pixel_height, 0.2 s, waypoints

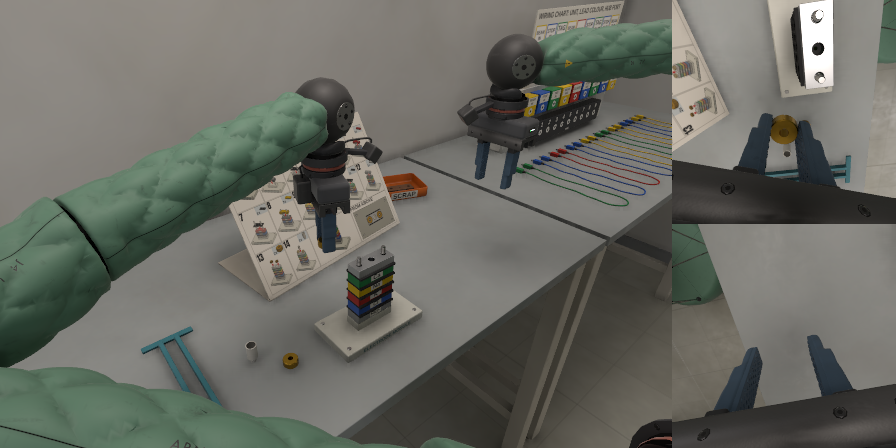R 295 341 749, 0 100 0, -61 0 79, 46. L -22 371 583, -1 100 0, 29 0 -96, 24. Camera 561, -1 51 86, 100 2 0

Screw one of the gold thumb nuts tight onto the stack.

R492176221 L355233193500497500476
